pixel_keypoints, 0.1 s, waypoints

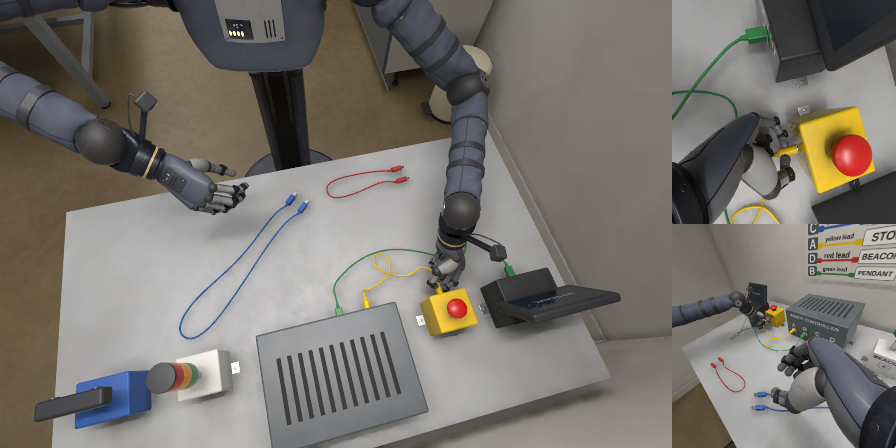R -199 -86 673, 53 -11 84, 61 74 -29, 26, tips 15 26 124, 21 67 125, 4 68 125, -12 68 122, -28 70 109. L 230 153 801, -49 81 32, -67 -12 -73, 1, tips 19 -35 106, 24 -58 109, 7 -44 65, -10 -41 58, -22 -40 53. Base. Camera 826, 2 -38 -92

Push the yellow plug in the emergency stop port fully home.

R344434502394423500404444503t500499500i500500501r500500500l500499500 L627535495594596498597596491t501486493i497514491m500499498r500499497l500499498 B500500500
